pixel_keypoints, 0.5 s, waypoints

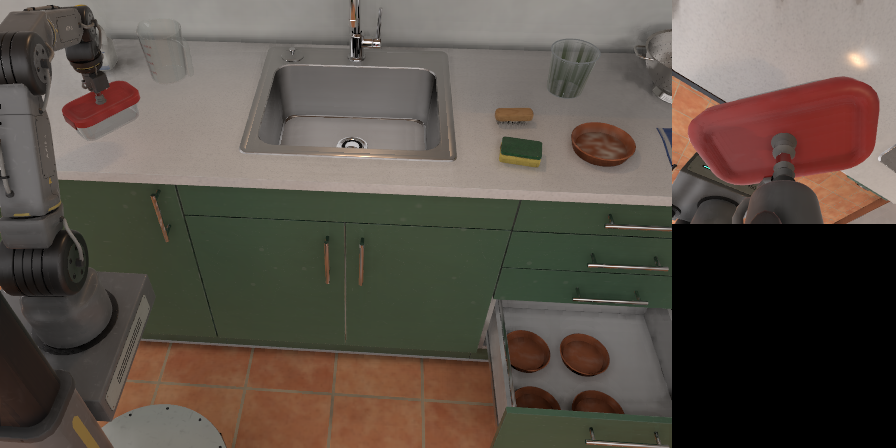R -546 -282 1410, 1 68 73, 69 -53 49, 0. Base. Camera 1681, -1 -69 -72

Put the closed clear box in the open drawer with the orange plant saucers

R268270461279341463287336463
